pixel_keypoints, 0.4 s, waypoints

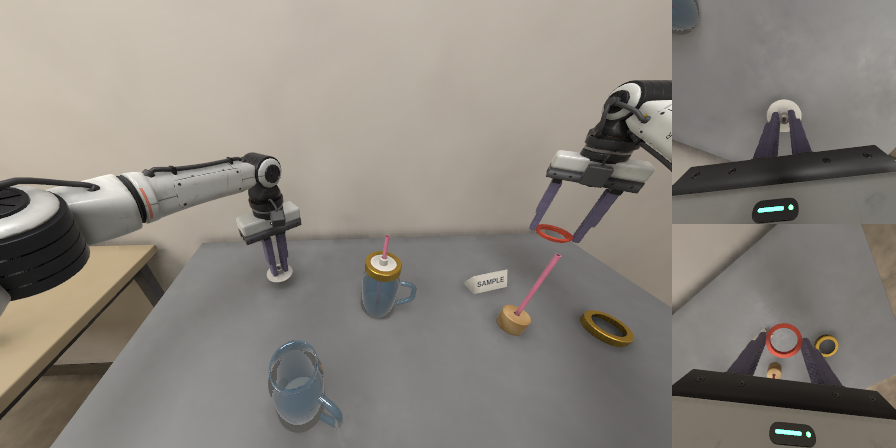R 504 13 514, 0 84 55, 77 35 -54, 65. L -146 113 575, 0 84 54, -80 33 -51, 17. Base. Camera 461, 0 -84 -54

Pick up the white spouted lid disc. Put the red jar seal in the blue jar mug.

R755386311693472328744486345 L433495472436559479446552473 B500500500
